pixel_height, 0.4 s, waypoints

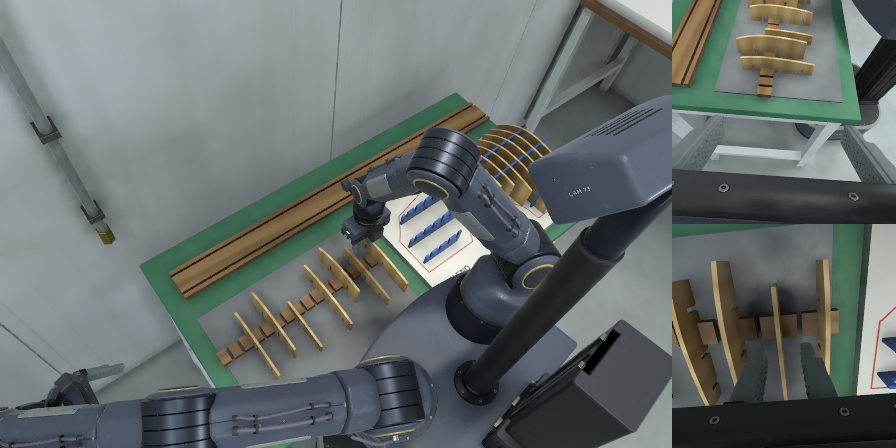R 126 1090 677, 1 100 0, 79 0 61, 30. L -322 981 269, 61 64 46, 61 0 -79, 110. Base. Camera 1191, 5 83 56, 100 -5 0

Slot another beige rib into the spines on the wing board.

R340262074500500501499 L130394211 B500500500
